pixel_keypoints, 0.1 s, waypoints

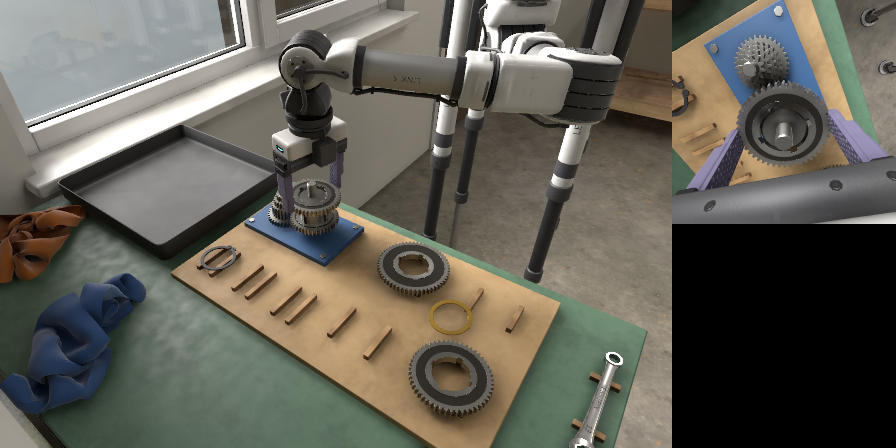R -39 -53 774, 0 76 65, 77 -42 49, 89. Camera 545, -3 -78 -62

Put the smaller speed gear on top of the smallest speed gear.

R472356505452469506497437498
